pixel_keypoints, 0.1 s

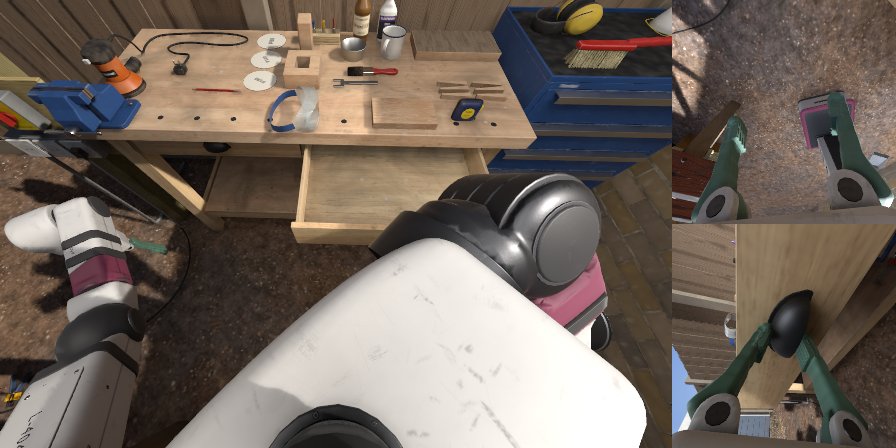R 183 66 651, -13 -83 54, 1 55 84, 29. L -505 102 578, 0 45 90, 73 -61 31, 100. Camera 1382, 0 -44 -90

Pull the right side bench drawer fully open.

R575606481564540503562545465 L260534499327535499281581499
